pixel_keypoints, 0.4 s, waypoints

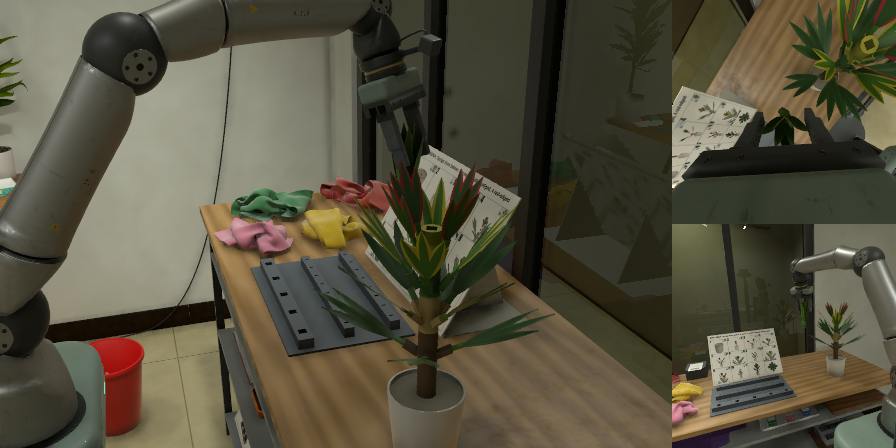R 115 -107 1079, 32 93 19, -54 34 -77, 57. Base. Camera 703, -2 -93 -37

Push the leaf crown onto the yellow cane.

R571163371606285386594300380 B500500500
